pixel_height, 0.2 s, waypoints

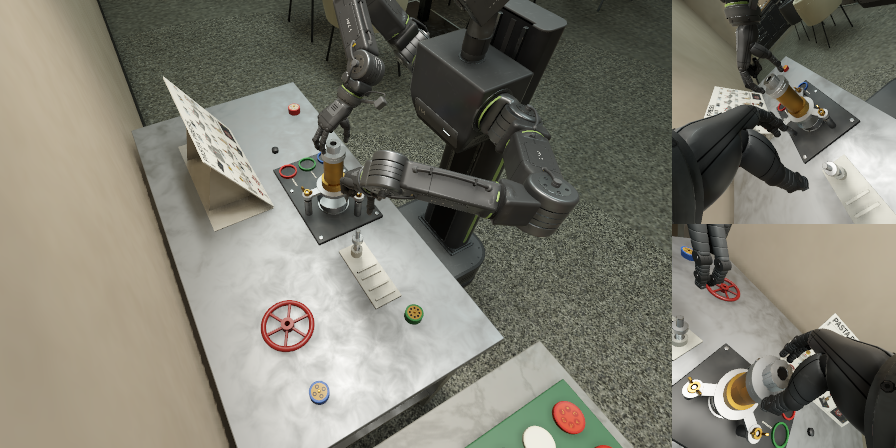R -6 667 761, 1 100 1, -86 1 -52, 59, tips 12 3 105, 20 74 106, 5 75 105, -8 34 55, -18 32 49. L 57 668 575, 0 100 0, 47 0 -88, 66, tips 12 0 105, 20 -79 106, 5 -79 106, -8 -34 56, -18 -33 50. Base. Camera 916, 0 80 60, 100 0 0

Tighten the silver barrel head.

R333143250499440500501t500500500i500499500m500500500r500500500l500500500 L360198248499500500501t500500500i500500500m500500500r500500499l500500500 B500500500
